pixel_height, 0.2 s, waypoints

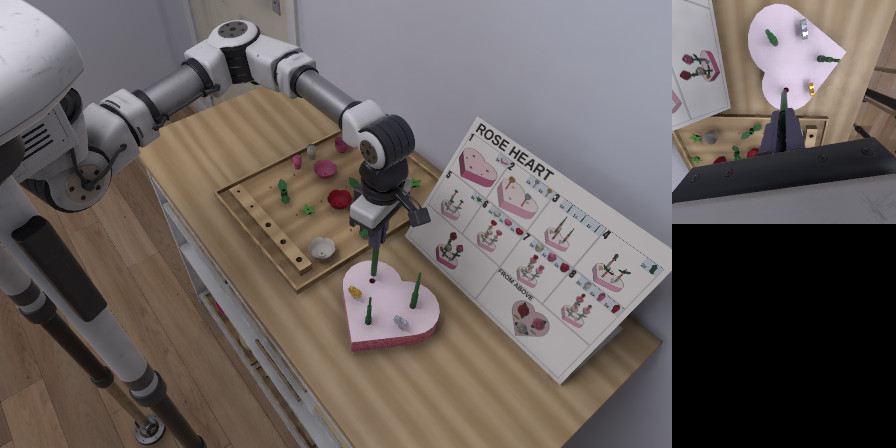R 73 691 553, 0 100 0, -62 0 -79, 7. Base. Camera 858, 0 76 65, 100 0 0

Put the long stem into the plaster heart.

R376239166500500500493 B500500500
